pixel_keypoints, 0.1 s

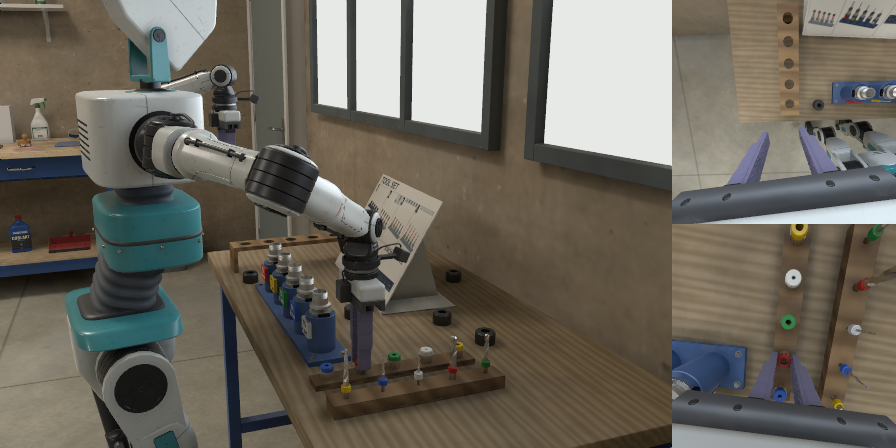R 48 255 1227, 1 97 24, 29 22 -93, 25. L -306 -156 1848, 1 97 24, 43 21 -88, 54. Base. Camera 580, -1 -97 -24

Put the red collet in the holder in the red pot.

R524586494522674485525680504 B500500500
